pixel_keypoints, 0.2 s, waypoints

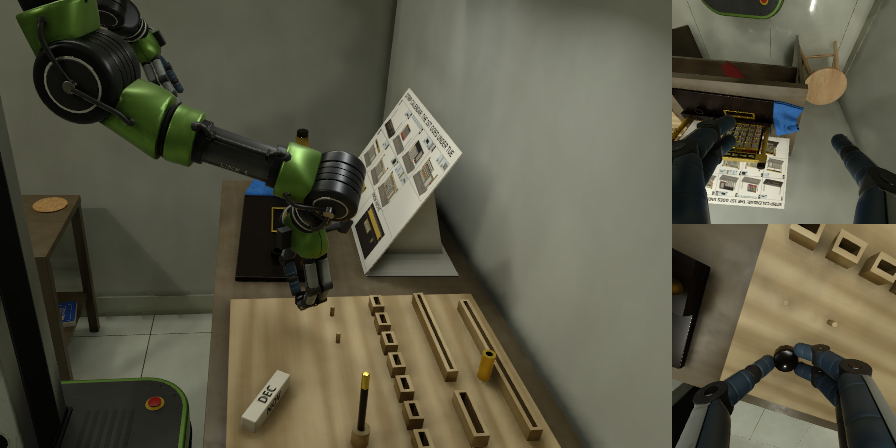R -55 114 933, -6 87 48, 60 42 -68, 19, tips 0 -18 145, 12 19 147, -12 17 146. L -359 -289 1268, 41 77 48, -13 -48 87, 105, tips 0 62 146, 12 -60 147, -12 -61 147. Base. Camera 1423, 7 -87 -48

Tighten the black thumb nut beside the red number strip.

R479429489475523489483534498t500509496i500490497m500494498 L309231500t500500500i500500500m500500500 B500500500
